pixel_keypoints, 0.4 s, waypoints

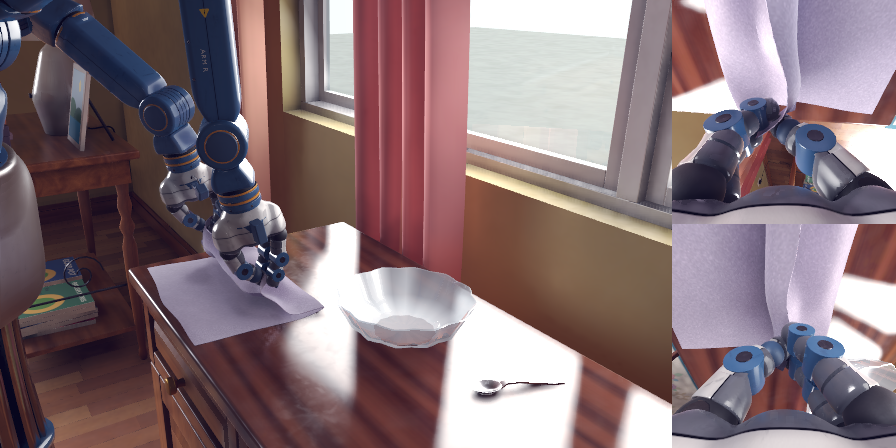R -114 73 972, 19 87 45, 83 -38 40, 0, tips 0 -5 114, 15 7 119, -17 9 119. L -244 1 1168, 18 88 45, -83 37 -41, 0, tips 0 -1 112, 17 -13 116, -15 -33 116. Camera 483, 0 -94 -35

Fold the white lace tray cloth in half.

R370497474386606475398598474t500505497i500495497m501495496 L323431486338524486348518486t500498499i498504498m500500500
